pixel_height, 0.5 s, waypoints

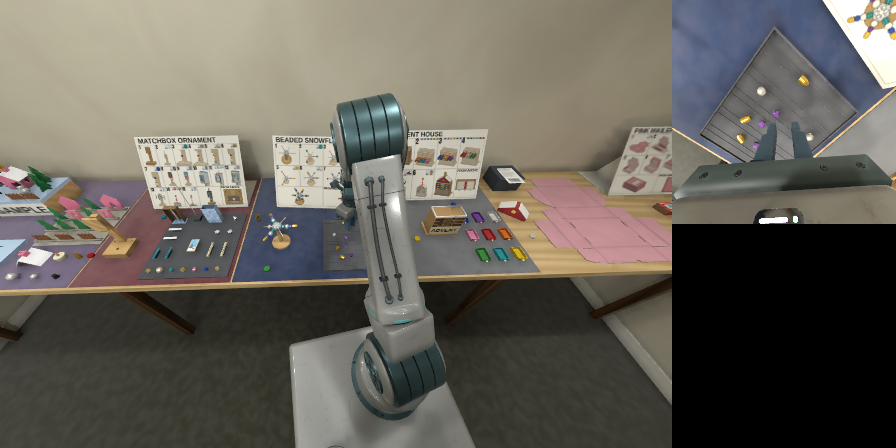R 53 634 557, 0 100 0, 67 0 74, 20. Base. Camera 712, 0 75 66, 100 0 0

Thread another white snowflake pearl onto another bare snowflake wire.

R366228047500526499500 B500500500
